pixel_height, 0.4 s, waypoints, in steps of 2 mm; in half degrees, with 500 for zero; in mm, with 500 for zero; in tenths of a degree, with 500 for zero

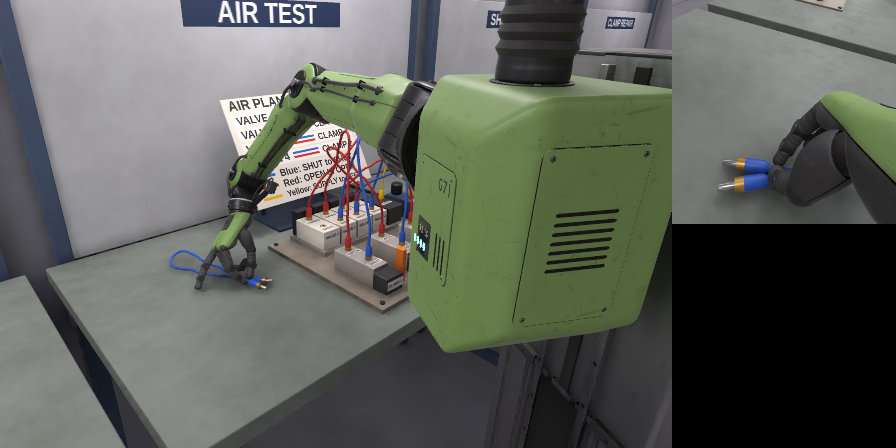R -193 495 874, 36 91 -21, -70 11 -71, 0, tips 21 45 120, 21 64 126, 6 34 92, -18 144 97. Base. Camera 1361, 0 39 92, 100 0 0

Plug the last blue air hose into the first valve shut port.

R246274433500500500501t492503498i500500500m500500500r500499500 B500500500
